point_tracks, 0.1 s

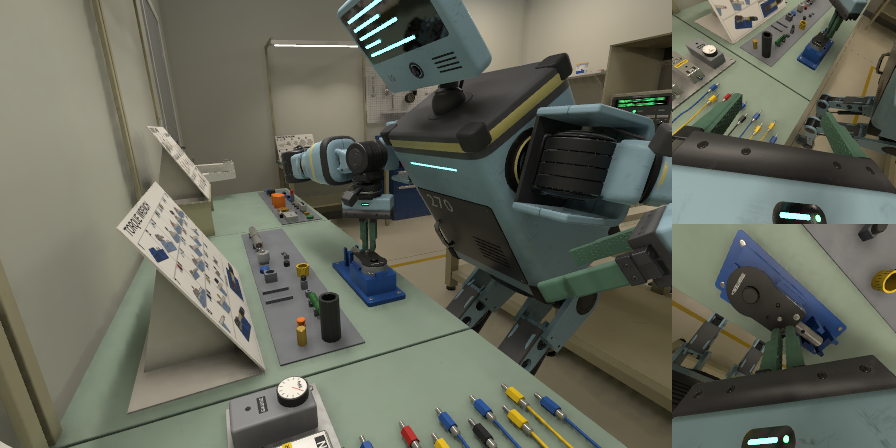R 79 51 813, 5 96 29, -94 -5 32, 7. L 263 52 382, -53 41 74, 72 -23 65, 110. Base. Camera 368, -6 -96 -28
0: (366.7, 195.2, 0.778)
1: (373.6, 244.9, 0.808)
2: (362.6, 244.2, 0.817)
10: (715.0, 225.7, 0.294)
11: (583.9, 252.6, 0.425)
12: (552.0, 290.3, 0.340)
base: (0.000, 0.000, 0.000)

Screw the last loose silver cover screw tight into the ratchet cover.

0: (368.0, 195.1, 0.778)
1: (372.4, 245.3, 0.806)
2: (365.6, 243.6, 0.819)
10: (715.3, 225.8, 0.294)
11: (584.1, 252.7, 0.425)
12: (552.3, 290.4, 0.340)
